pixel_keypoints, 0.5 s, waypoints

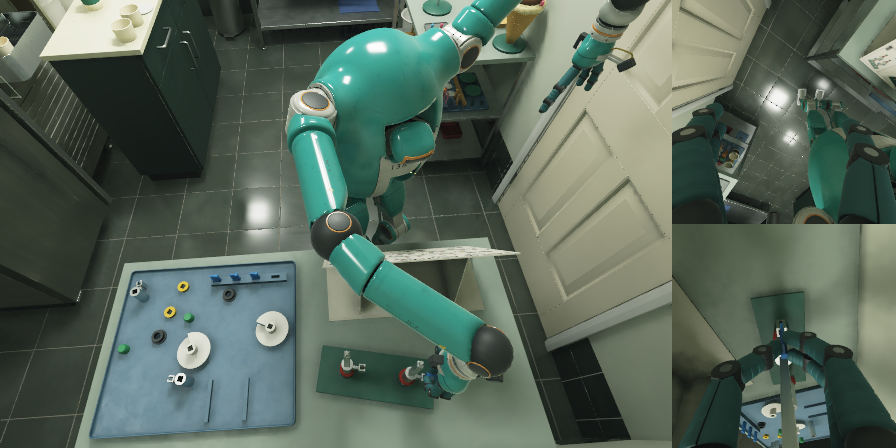R 203 314 722, -11 53 84, -20 82 -54, 0, tips 0 -9 145, 12 6 146, -12 10 146. L 556 -313 842, 3 52 86, -83 49 -26, 126, tips 0 75 145, 12 -74 147, -12 -74 147. Base. Camera 939, -3 -51 -86

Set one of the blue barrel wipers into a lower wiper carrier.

R618709507596717506596733506t500511495i500491496m500492497 L757236500 B500500500
